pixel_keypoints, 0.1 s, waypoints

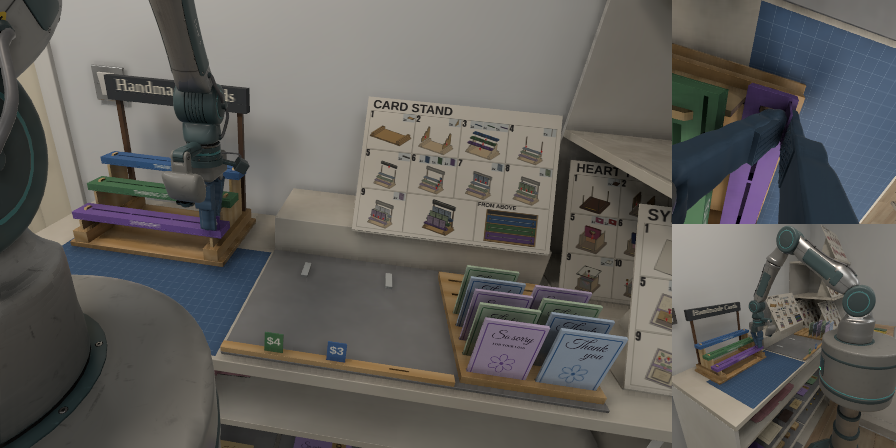R -270 -2 817, -8 89 45, -13 44 -89, 1. Base. Camera 478, 8 -89 -45

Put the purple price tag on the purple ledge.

R369418500374495497372499504 B500499500
